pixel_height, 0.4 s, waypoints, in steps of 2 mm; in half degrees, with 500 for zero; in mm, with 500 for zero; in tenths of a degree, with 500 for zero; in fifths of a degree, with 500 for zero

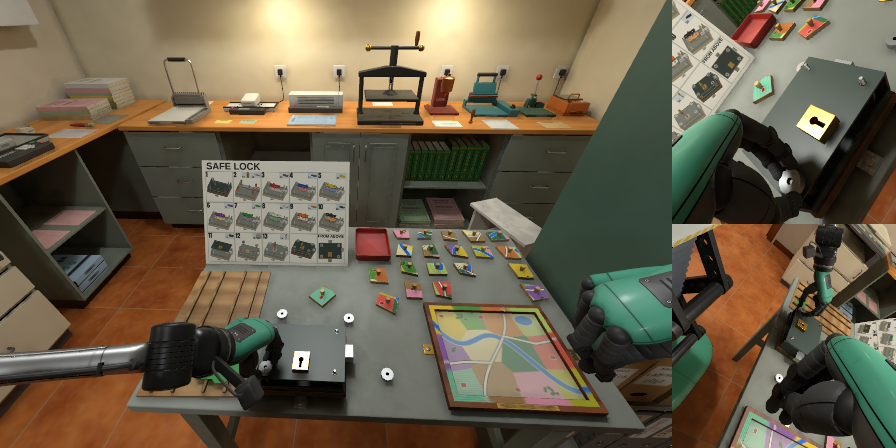R 289 315 155, 0 100 0, -100 0 8, 0, tips 15 59 118, 22 44 122, 5 40 120, -10 42 57, -21 42 51. L -134 519 260, 1 100 0, -48 0 -88, 16, tips 13 -31 124, 23 -63 125, 6 -62 125, -10 -43 56, -22 -42 51. Base. Head 6 34. Camera 1397, 0 60 80, 100 0 0

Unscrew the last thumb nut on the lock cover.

R598366541t502504498i499497499m500501500r500500500l500500500 L265364439500431501485t504489498i500504499m500503499r500500500l500500500 B500500500
